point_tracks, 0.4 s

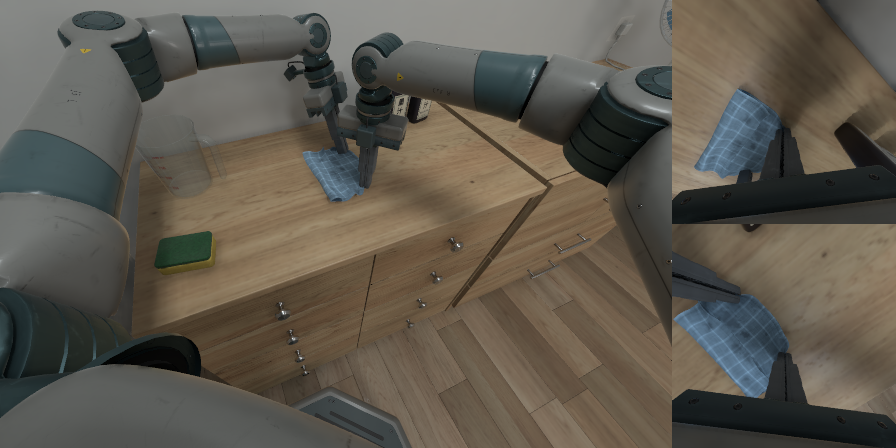R 70 -101 655, 0 63 77, 92 31 -25, 0. L 17 -202 735, 28 69 67, 38 -72 58, 2. Camera 456, 0 -64 -77
0: (369.7, 135.5, 0.562)
1: (360.5, 178.9, 0.658)
2: (368.7, 181.3, 0.653)
10: (327.9, 101.9, 0.655)
11: (342.9, 144.2, 0.741)
12: (339.7, 148.9, 0.728)

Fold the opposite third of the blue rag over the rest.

0: (369.9, 135.0, 0.561)
1: (359.9, 178.4, 0.657)
2: (370.0, 181.3, 0.651)
10: (327.9, 102.9, 0.656)
11: (342.9, 144.8, 0.743)
12: (339.4, 150.0, 0.729)
